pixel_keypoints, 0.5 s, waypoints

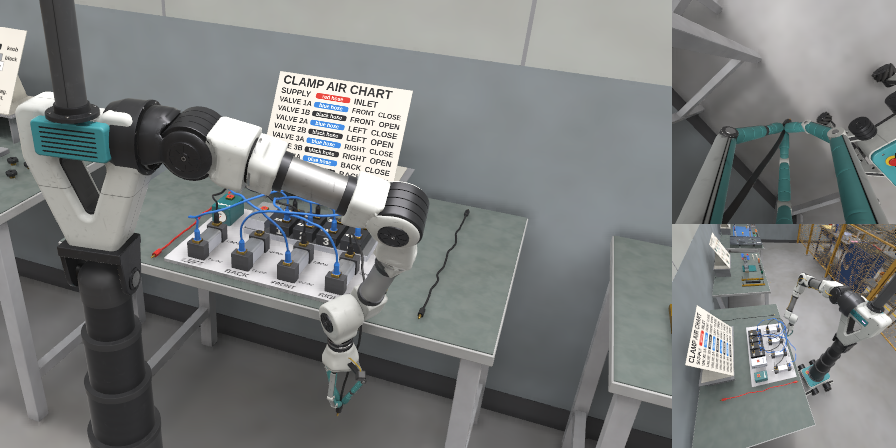R 12 436 1641, 1 80 60, -100 5 -5, 3, tips 0 -8 200, 7 4 199, -7 5 200. Base. Camera 1803, 5 -87 -48

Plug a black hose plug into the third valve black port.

R520623436520685431514686430t500510497i491495497m510493496 B500500500
